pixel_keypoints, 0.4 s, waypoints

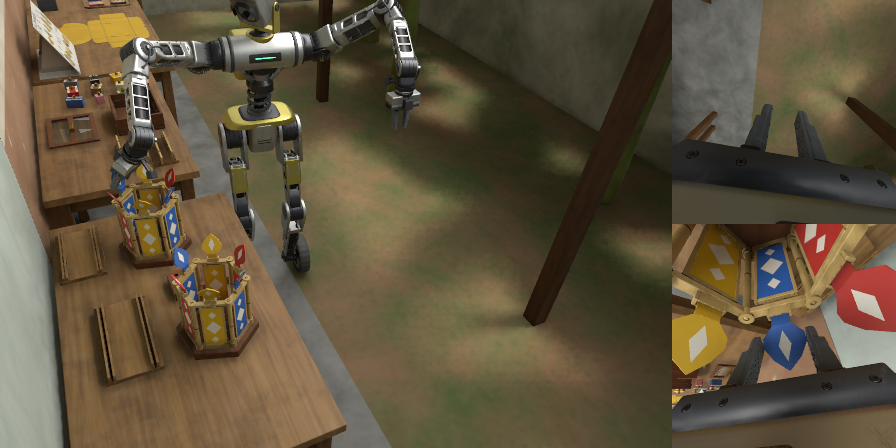R -678 -137 1657, -55 54 64, -31 58 -75, 53. L 224 -351 1861, -5 78 63, 91 -22 35, 30. Base. Camera 1233, 5 -77 -63

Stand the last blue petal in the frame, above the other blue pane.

R297399500293424503277445498 L566304500568349500556353500 B500500500
